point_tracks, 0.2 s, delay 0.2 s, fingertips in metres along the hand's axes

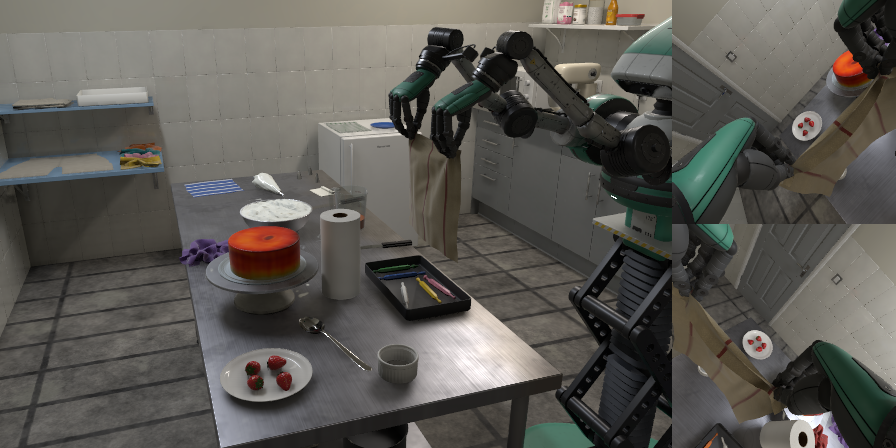R 169 -205 1316, 2 94 34, -84 20 -50, 0, tips 15 41 124, 23 52 126, 3 47 125, -12 47 122, -28 49 109. L 222 -145 1146, 1 94 34, 100 -3 3, 0, tips 13 -41 125, 22 -50 125, 4 -51 125, -12 -47 122, -28 -49 109. Base. Camera 1594, -1 -94 -34
0: (411.4, 76.5, 1.275)
1: (413.7, 130.9, 1.321)
2: (406.8, 132.0, 1.311)
3 thumb: (0.015, 0.041, 0.124)
4 index: (0.023, 0.052, 0.126)
5 middle: (0.003, 0.047, 0.125)
6 ring: (-0.012, 0.047, 0.122)
7 little: (-0.028, 0.049, 0.109)
10: (452.3, 85.9, 1.104)
11: (454.0, 148.5, 1.146)
12: (443.8, 148.7, 1.145)
13 thumb: (0.013, -0.041, 0.125)
14 index: (0.022, -0.050, 0.125)
15 middle: (0.004, -0.051, 0.125)
16 ring: (-0.012, -0.047, 0.122)
17 little: (-0.028, -0.049, 0.109)
base: (0.000, 0.000, 0.000)

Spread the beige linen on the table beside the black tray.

0: (411.5, 79.1, 1.276)
1: (413.7, 133.4, 1.321)
2: (406.8, 134.5, 1.311)
3 thumb: (0.019, 0.076, 0.106)
4 index: (0.019, 0.030, 0.116)
5 middle: (0.005, 0.038, 0.121)
6 ring: (-0.012, 0.048, 0.122)
10: (452.3, 88.3, 1.105)
11: (454.0, 150.8, 1.146)
12: (443.8, 151.1, 1.146)
13 thumb: (0.019, -0.076, 0.107)
14 index: (0.018, -0.029, 0.115)
15 middle: (0.005, -0.041, 0.120)
16 ring: (-0.012, -0.048, 0.122)
17 little: (-0.028, -0.050, 0.109)
